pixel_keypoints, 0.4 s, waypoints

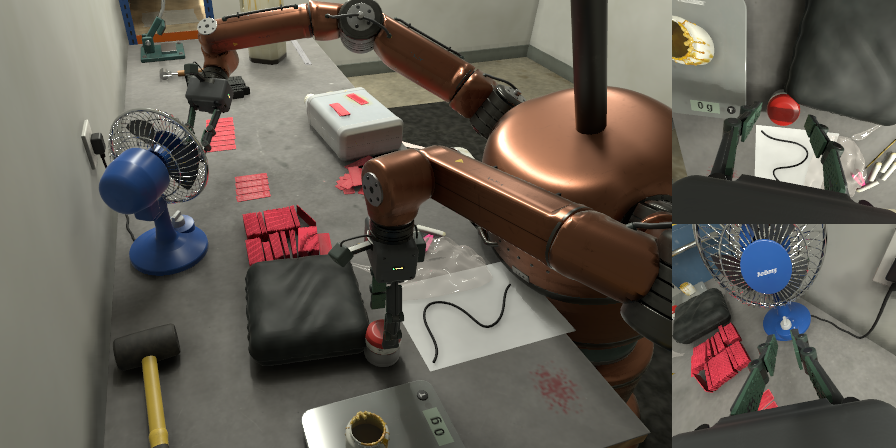R -327 -167 1180, -17 94 -31, -98 -12 15, 26. L 80 156 851, 0 80 60, -16 -59 79, 77. Camera 727, 0 -80 -60

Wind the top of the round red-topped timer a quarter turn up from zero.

L550578522539625519553690521
